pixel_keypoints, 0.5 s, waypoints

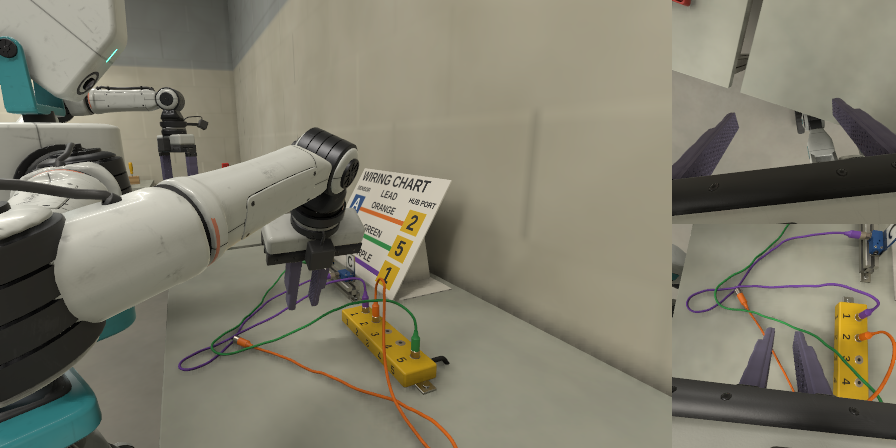R -53 118 583, -16 73 67, 94 -10 33, 26. L -447 -89 1064, 2 97 23, 77 13 -62, 128. Base. Camera 363, -2 -97 -23

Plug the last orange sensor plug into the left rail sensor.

R452577611412647557431631588 L341391500 B500500500
